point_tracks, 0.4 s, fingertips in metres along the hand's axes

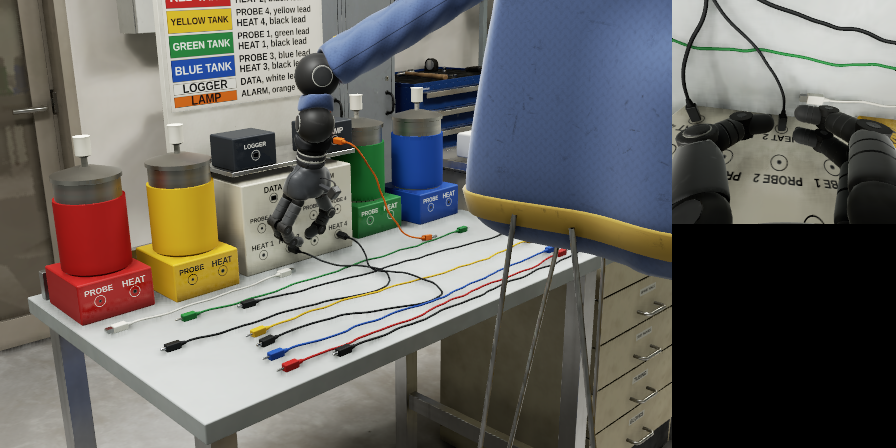R -74 33 1678, -12 88 45, -72 23 -65, 23, tips 0 -23 159, 15 21 160, -15 22 160. Base. Camera 575, -3 -96 -28
0: (306.4, 187.7, 1.624)
1: (307.7, 235.9, 1.692)
2: (292.9, 240.7, 1.664)
3 thumb: (0.000, -0.023, 0.159)
4 index: (0.015, 0.021, 0.160)
5 middle: (-0.015, 0.022, 0.160)
base: (0.000, 0.000, 0.000)

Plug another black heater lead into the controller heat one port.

0: (307.7, 179.9, 1.593)
1: (305.8, 229.6, 1.660)
2: (294.3, 235.3, 1.626)
5 middle: (-0.015, 0.022, 0.161)
